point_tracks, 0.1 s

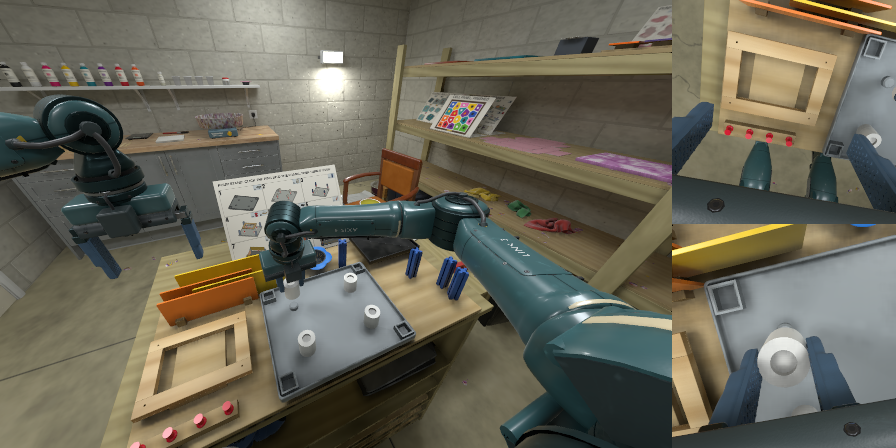R -110 145 548, -8 71 70, 91 -22 34, 37. L -299 59 376, 0 84 54, 92 -21 33, 110. Base. Head -23 33. Camera 536, 0 -84 -54
0: (286.8, 251.9, 0.464)
1: (278.6, 286.1, 0.538)
2: (301.4, 278.9, 0.557)
10: (119.1, 193.2, 0.310)
11: (199.9, 248.8, 0.397)
12: (108.0, 269.3, 0.354)
base: (0.000, 0.000, 0.000)
head: (-0.400, 0.573)

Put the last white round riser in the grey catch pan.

0: (289.5, 265.4, 0.464)
1: (283.6, 297.1, 0.540)
2: (301.1, 291.2, 0.555)
10: (119.3, 193.0, 0.311)
11: (200.0, 248.7, 0.397)
12: (108.1, 269.1, 0.354)
